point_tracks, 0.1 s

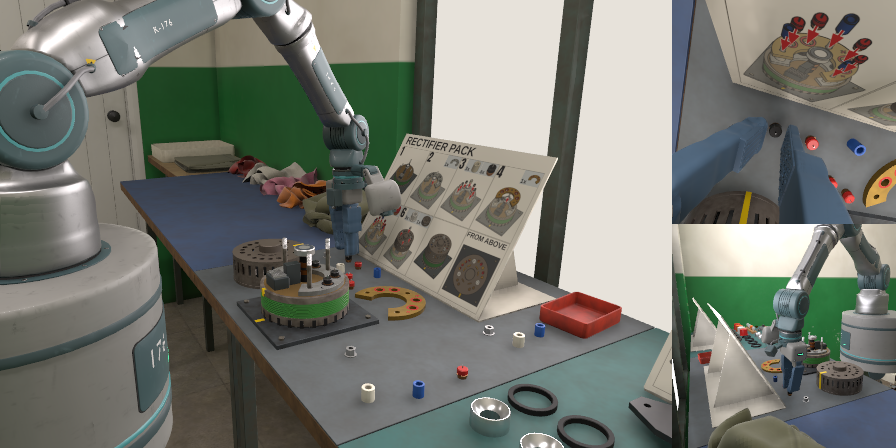R 31 54 1156, 4 98 19, 50 15 -85, 20. Camera 399, 0 -96 -27
0: (347.3, 193.1, 1.133)
1: (344.8, 246.2, 1.173)
2: (354.3, 249.6, 1.139)

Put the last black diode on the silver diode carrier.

0: (346.8, 193.9, 1.133)
1: (344.2, 246.8, 1.173)
2: (353.7, 250.3, 1.139)
